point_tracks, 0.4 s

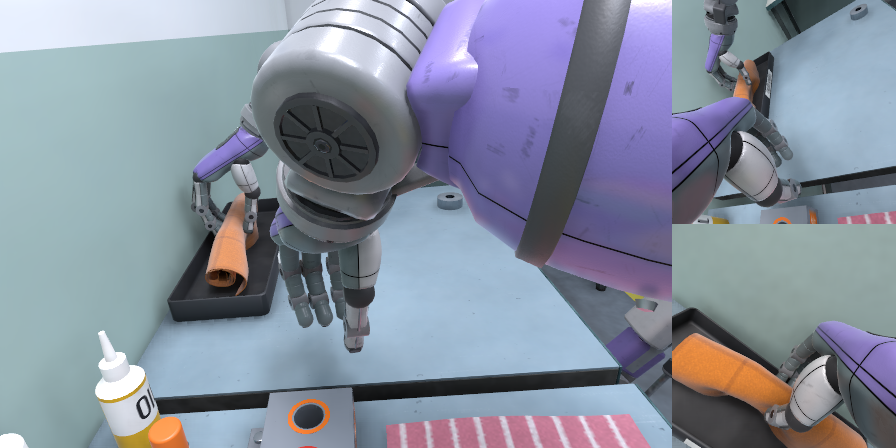R -150 1 621, 4 91 41, -100 7 -5, 24, tips 16 24 125, 21 64 126, 4 63 126, -13 61 121. L 7 78 354, 9 91 41, 33 36 -87, 24, tips 15 -28 125, 21 -66 125, 4 -66 125, -13 -67 122. Base. Camera 1096, -9 -91 -41
0: (216.4, 140.6, 0.572)
1: (245.2, 222.9, 0.622)
2: (213.6, 225.1, 0.620)
3: (0.016, 0.024, 0.125)
4: (0.021, 0.064, 0.126)
5: (0.004, 0.063, 0.126)
6: (-0.013, 0.061, 0.121)
10: (328.9, 178.8, 0.305)
11: (353.0, 335.0, 0.335)
12: (334.4, 305.0, 0.373)
13: (0.015, -0.028, 0.125)
14: (0.021, -0.066, 0.125)
15: (0.004, -0.066, 0.125)
16: (-0.013, -0.067, 0.122)
base: (0.000, 0.000, 0.000)

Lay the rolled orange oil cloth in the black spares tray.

0: (220.5, 144.8, 0.574)
1: (247.5, 226.0, 0.624)
2: (227.0, 228.4, 0.623)
3: (0.016, 0.043, 0.120)
4: (0.021, 0.054, 0.123)
5: (0.005, 0.057, 0.124)
6: (-0.012, 0.060, 0.122)
10: (329.1, 179.1, 0.304)
11: (353.3, 335.1, 0.335)
12: (334.6, 305.1, 0.373)
15: (0.004, -0.067, 0.125)
16: (-0.013, -0.066, 0.122)
